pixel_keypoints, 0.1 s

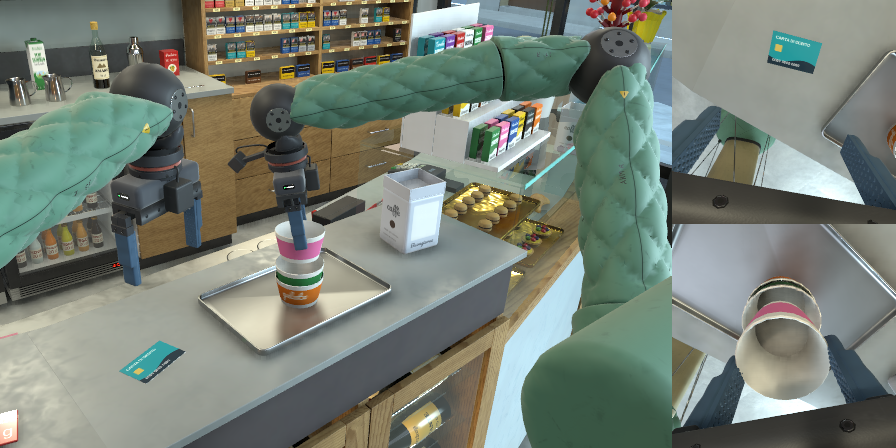R -60 13 1023, 14 89 45, -4 -44 90, 69. L -228 42 804, -4 89 45, 46 -38 80, 106. Camera 609, 4 -89 -45

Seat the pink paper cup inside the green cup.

R452412499464527502464494497 L320421500
